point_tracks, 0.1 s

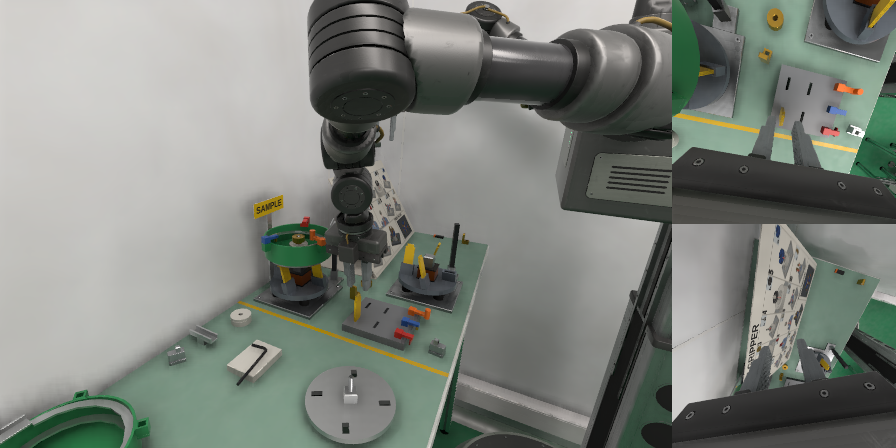R 148 -270 1053, -1 95 32, 100 2 0, 36. L 47 118 698, 9 87 49, 88 16 -44, 24. Base. Camera 442, 1 -95 -32
0: (385.4, 94.3, 1.015)
1: (373.9, 135.6, 1.053)
2: (392.0, 135.9, 1.053)
10: (354.3, 230.5, 0.640)
11: (367.6, 283.2, 0.689)
12: (348.1, 278.3, 0.708)
base: (0.000, 0.000, 0.000)

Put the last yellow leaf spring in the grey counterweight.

0: (385.3, 94.3, 1.015)
1: (373.9, 135.6, 1.053)
2: (392.0, 135.9, 1.053)
10: (354.2, 233.5, 0.641)
11: (367.5, 285.8, 0.690)
12: (348.1, 280.8, 0.710)
